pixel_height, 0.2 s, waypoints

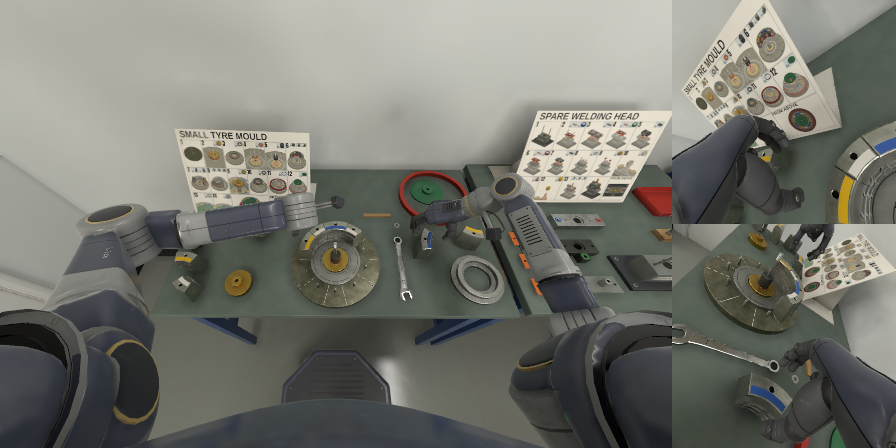R 283 606 375, 0 100 0, -96 0 27, 74, tips 15 3 124, 24 91 125, 6 91 125, -10 40 66, -22 39 60. L -133 570 387, -15 99 -1, 39 4 -92, 54, tips 15 -12 124, 24 -81 125, 6 -82 125, -10 -41 65, -22 -39 59. Base. Head 0 56. Camera 704, 0 83 56, 100 0 0

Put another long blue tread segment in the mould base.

R429233098500500500501t500500500i500500500m500501500r500500500l500500500 L269222147500518496501t501500500i500500500m500500500r500501501l500500500 B500500500
